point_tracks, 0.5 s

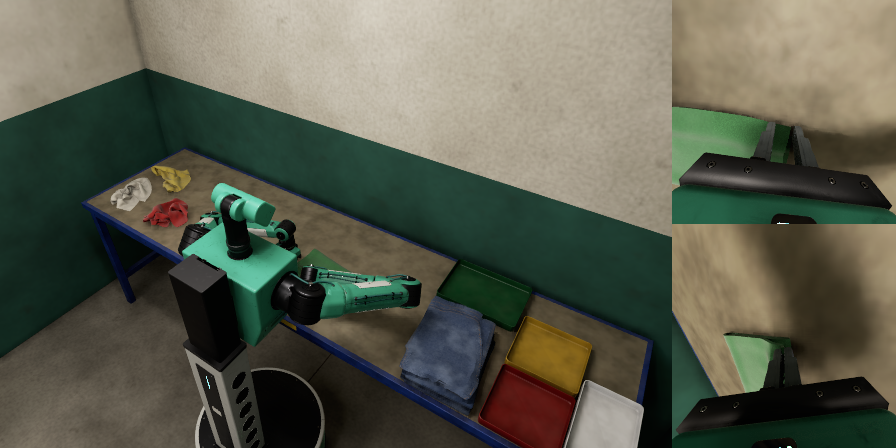R -28 285 1941, 35 39 85, -54 83 -16, 3. L -201 193 2048, 4 80 60, -75 -36 55, 26. Base. Camera 1470, 0 -78 -63
0: (317.3, 283.1, 1.839)
1: (329.9, 288.8, 1.942)
2: (326.9, 293.5, 1.939)
10: (286.6, 245.7, 1.977)
11: (285.9, 264.6, 2.061)
12: (293.2, 268.9, 2.035)
base: (0.000, 0.000, 0.000)

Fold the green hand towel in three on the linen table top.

0: (317.3, 283.1, 1.839)
1: (330.0, 288.6, 1.943)
2: (326.7, 293.7, 1.939)
10: (286.8, 247.6, 1.984)
11: (286.1, 266.3, 2.068)
12: (293.4, 270.6, 2.043)
